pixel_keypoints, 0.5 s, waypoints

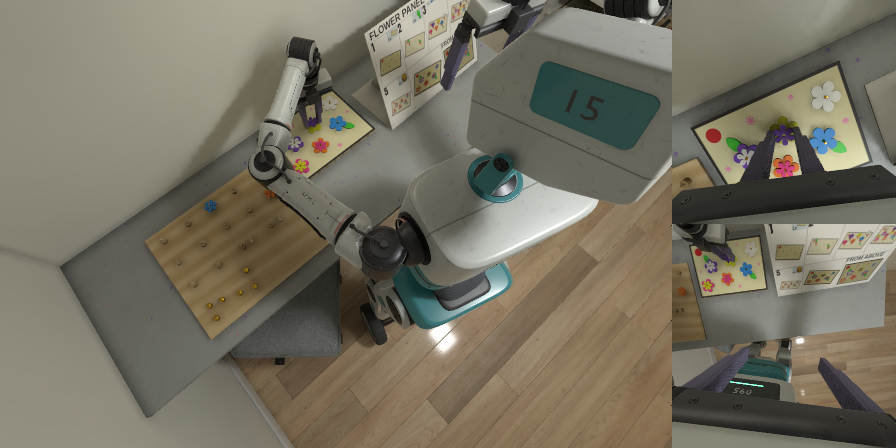R 288 -316 708, 2 35 94, 90 -41 13, 128. L -74 -322 1070, 2 35 94, 90 -41 13, 34. Base. Camera 930, -2 -35 -94

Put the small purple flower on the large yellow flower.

R662191500 L471307509482344508469351509
